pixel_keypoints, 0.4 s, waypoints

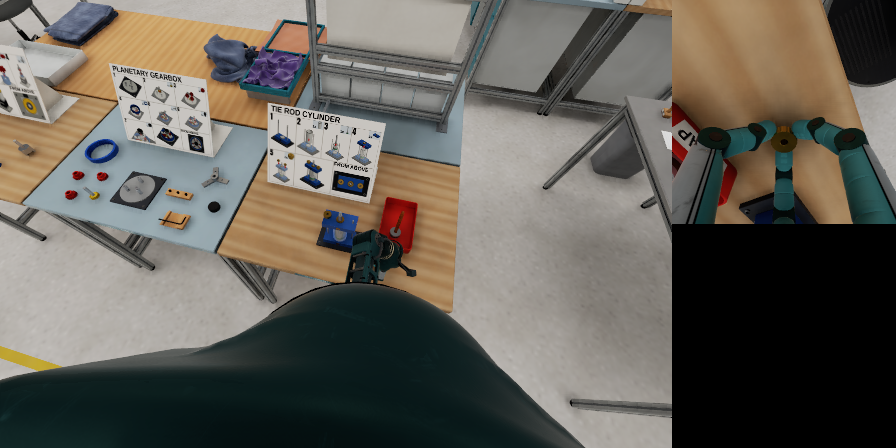R 151 148 951, 0 49 87, -95 26 -15, 20, tips 0 -18 152, 16 9 152, -16 9 152. Base. Camera 1720, 0 -50 -87

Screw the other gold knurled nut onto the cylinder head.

R552526422550549429542552431t500512494i484490491m515491491 B500500500
